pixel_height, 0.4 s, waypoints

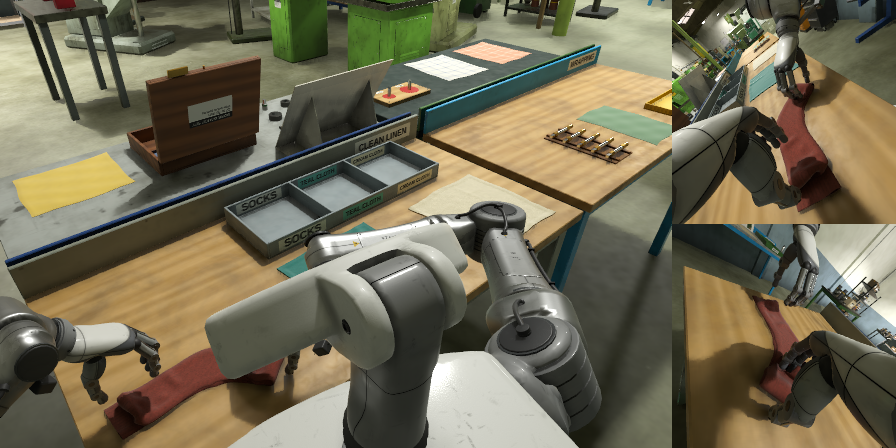R -135 735 578, -9 100 1, -99 -9 15, 57, tips 13 15 134, 25 87 135, 6 87 135, -11 88 131. L -366 685 508, 0 100 0, -71 0 -71, 69, tips 12 -8 134, 25 -93 135, 7 -94 136, -11 -94 132. Base. Camera 755, -1 58 82, 100 1 0

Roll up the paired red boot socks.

R270365021500500503490t501506500i500495500m500495500r500495500 L127381070500500500499t500500500i500500501m500500500r500501500 B500500500
